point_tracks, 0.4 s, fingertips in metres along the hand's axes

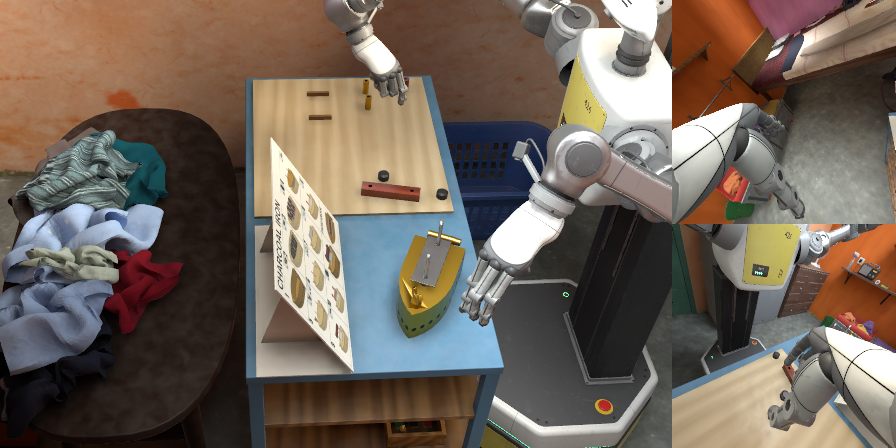R 127 -313 2070, 15 59 79, 58 59 -56, 45, tips 12 9 132, 16 92 133, 7 47 80, -11 44 71. L 238 92 1302, -3 71 71, 72 -48 51, 104, tips 9 10 133, 25 -112 135, 7 -113 135, -11 -113 131. Base. Camera 1446, 3 -71 -71
0: (383.1, 52.2, 1.975)
1: (380.3, 83.4, 2.088)
2: (397.3, 97.4, 2.051)
3 thumb: (0.012, 0.009, 0.132)
4 index: (0.016, 0.092, 0.133)
5 middle: (0.007, 0.047, 0.080)
6 ring: (-0.011, 0.044, 0.071)
10: (509.3, 228.7, 1.217)
11: (520.9, 264.4, 1.334)
12: (468.7, 307.3, 1.271)
13 thumb: (0.009, 0.010, 0.133)
14 index: (0.025, -0.112, 0.135)
15 middle: (0.007, -0.113, 0.135)
16 ring: (-0.011, -0.113, 0.131)
base: (0.000, 0.000, 0.000)

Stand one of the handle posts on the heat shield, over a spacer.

0: (371.6, 31.7, 2.054)
1: (372.1, 62.2, 2.167)
2: (385.4, 76.7, 2.128)
3 thumb: (0.012, 0.008, 0.132)
4 index: (0.016, 0.093, 0.134)
10: (509.3, 228.8, 1.218)
11: (520.9, 264.6, 1.334)
12: (468.8, 307.5, 1.271)
